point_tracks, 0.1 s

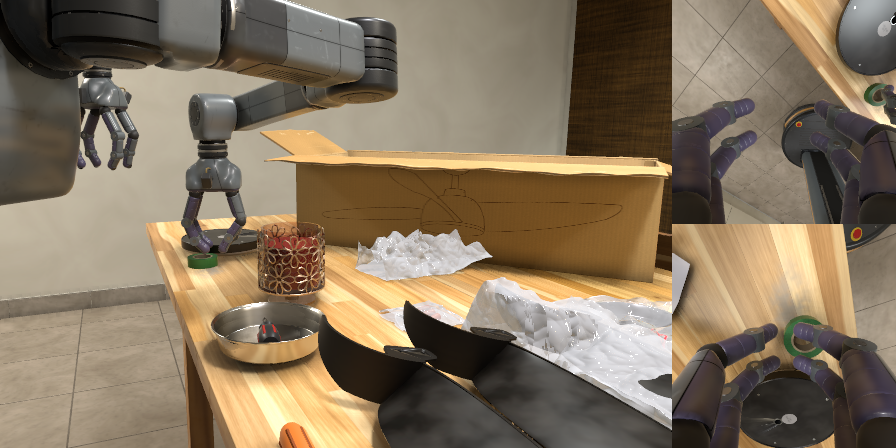R -249 40 1153, 0 98 18, -100 2 -7, 17, tips 22 -16 176, 22 21 176, -22 21 175, -22 -14 176. L -515 -140 1228, 0 98 18, 92 7 -38, 69, tips 22 44 176, 22 -44 176, -22 -44 176, -22 44 176. Camera 296, 0 -98 -18
0: (213.3, 184.8, 1.132)
1: (224.8, 242.0, 1.154)
2: (206.8, 242.3, 1.152)
3: (0.022, -0.016, 0.176)
4: (0.022, 0.021, 0.176)
5: (-0.022, 0.021, 0.175)
6: (-0.022, -0.014, 0.176)
10: (98.8, 104.5, 1.206)
11: (118.6, 160.3, 1.211)
12: (87.9, 159.3, 1.245)
13: (0.022, 0.044, 0.176)
14: (0.022, -0.044, 0.176)
15: (-0.022, -0.044, 0.176)
16: (-0.022, 0.044, 0.176)

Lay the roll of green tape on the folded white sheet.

0: (209.6, 184.1, 1.137)
1: (223.9, 240.9, 1.161)
2: (200.3, 241.4, 1.157)
3: (0.022, -0.028, 0.176)
4: (0.022, 0.028, 0.176)
5: (-0.022, 0.028, 0.175)
6: (-0.022, -0.027, 0.176)
10: (98.8, 104.7, 1.206)
11: (118.7, 160.5, 1.211)
12: (87.8, 159.4, 1.245)
13: (0.022, 0.045, 0.176)
